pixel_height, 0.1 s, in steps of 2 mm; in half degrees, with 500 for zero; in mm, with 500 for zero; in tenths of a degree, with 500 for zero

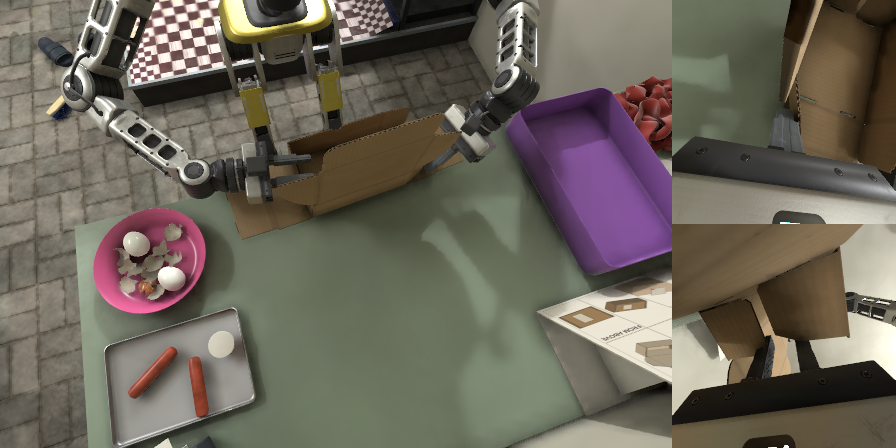R -32 624 353, 98 7 18, -17 -13 98, 29. L 232 653 380, -52 79 -32, -52 0 86, 0. Base. Camera 1498, 4 94 35, 100 -4 0

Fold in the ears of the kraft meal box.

R305170432500500502502 L421159422500479500500 B500500500
